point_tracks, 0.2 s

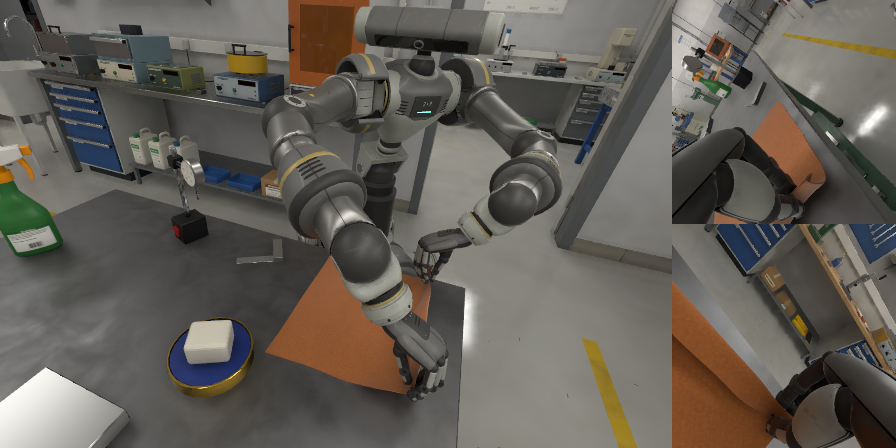R 106 217 439, -11 93 34, 94 21 -26, 0, tips 14 34 103, 18 46 105, 4 46 105, -10 41 102, -23 43 92. L 183 100 632, -17 92 34, 94 26 -22, 0, tips 12 -30 106, 16 -42 105, 3 -42 107, -11 -40 103, -23 -40 92. Camera 453, 6 -84 -53
0: (429.9, 306.1, 0.397)
1: (403.9, 376.3, 0.441)
2: (418.3, 381.3, 0.436)
3: (0.014, 0.034, 0.103)
4: (0.018, 0.046, 0.105)
5: (0.004, 0.046, 0.105)
6: (-0.010, 0.041, 0.102)
7: (-0.023, 0.043, 0.092)
10: (443.4, 217.4, 0.591)
11: (431.2, 274.6, 0.630)
12: (421.1, 271.6, 0.635)
13: (0.012, -0.030, 0.106)
14: (0.016, -0.042, 0.105)
15: (0.003, -0.042, 0.107)
16: (-0.011, -0.040, 0.103)
17: (-0.023, -0.040, 0.092)

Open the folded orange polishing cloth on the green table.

0: (437.9, 316.7, 0.403)
1: (411.4, 385.9, 0.446)
2: (425.8, 390.9, 0.440)
3: (0.014, 0.045, 0.099)
4: (0.017, 0.038, 0.102)
5: (0.004, 0.042, 0.103)
6: (-0.010, 0.042, 0.102)
10: (448.2, 225.3, 0.596)
11: (436.1, 281.5, 0.635)
12: (426.0, 278.6, 0.640)
13: (0.015, -0.052, 0.098)
14: (0.016, -0.031, 0.101)
15: (0.004, -0.035, 0.103)
16: (-0.011, -0.038, 0.103)
17: (-0.023, -0.039, 0.091)
